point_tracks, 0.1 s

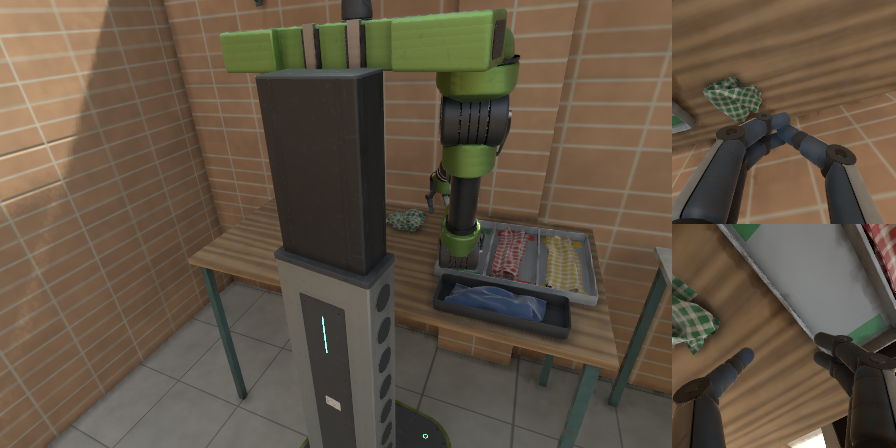R 368 -36 1347, 8 88 47, 48 38 -79, 66, tips 0 -42 146, 12 41 147, -12 40 147. L 83 -225 1485, 21 68 70, -69 -40 60, 0, tips 0 1 141, 12 -2 144, -12 -2 144. Base. Camera 771, -8 -88 -47
0: (440.6, 181.4, 1.291)
1: (430.5, 208.7, 1.381)
2: (447.4, 217.4, 1.313)
3: (0.000, -0.042, 0.146)
4: (0.012, 0.041, 0.147)
5: (-0.012, 0.040, 0.147)
10: (350.6, 139.8, 1.401)
11: (354.4, 164.6, 1.491)
12: (358.2, 166.2, 1.479)
13: (0.000, 0.001, 0.141)
14: (0.012, -0.002, 0.144)
15: (-0.012, -0.002, 0.144)
base: (0.000, 0.000, 0.000)

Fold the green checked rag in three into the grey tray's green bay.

5: (-0.012, 0.041, 0.147)
10: (358.5, 146.1, 1.427)
11: (361.0, 171.3, 1.513)
12: (365.2, 172.8, 1.500)
13: (0.000, 0.012, 0.145)
14: (0.012, -0.011, 0.146)
15: (-0.012, -0.011, 0.146)
